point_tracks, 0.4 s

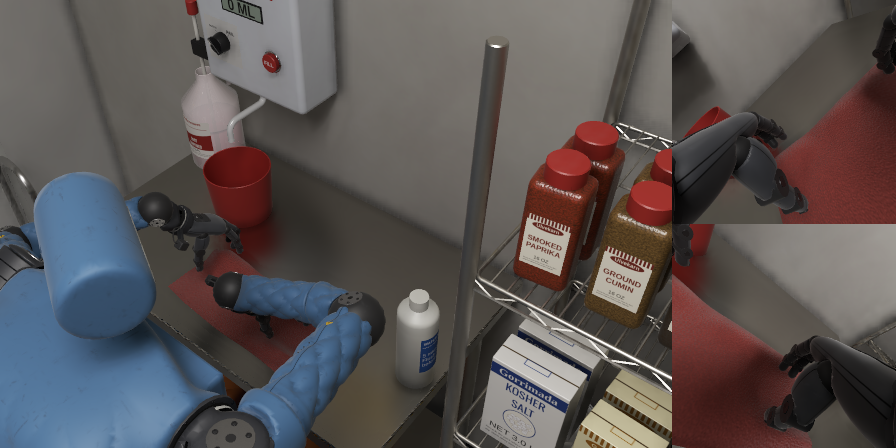R -112 211 1505, 8 74 66, 75 -48 46, 56, tips 17 10 123, 27 83 125, 6 83 125, -16 83 121. L -272 73 1624, 4 73 68, -79 44 -43, 82, tips 17 1 124, 28 -98 125, 6 -96 125, -17 -96 121. Camera 2116, -4 -73 -68
0: (275.0, 283.2, 1.426)
1: (268.2, 331.7, 1.488)
2: (296.1, 312.2, 1.523)
3: (0.017, 0.010, 0.123)
4: (0.027, 0.083, 0.125)
5: (0.006, 0.083, 0.125)
6: (-0.016, 0.083, 0.121)
10: (208.2, 216.3, 1.542)
11: (197.6, 265.2, 1.602)
12: (235.6, 244.7, 1.646)
13: (0.017, 0.001, 0.124)
14: (0.028, -0.098, 0.125)
15: (0.006, -0.096, 0.125)
16: (-0.017, -0.096, 0.121)

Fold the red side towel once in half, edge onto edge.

0: (280.6, 286.7, 1.417)
1: (273.7, 335.3, 1.479)
2: (301.5, 315.7, 1.514)
3: (0.017, 0.010, 0.124)
10: (203.0, 217.8, 1.547)
11: (194.0, 265.7, 1.609)
12: (229.2, 246.7, 1.649)
13: (0.017, 0.003, 0.123)
14: (0.028, -0.096, 0.125)
15: (0.006, -0.096, 0.124)
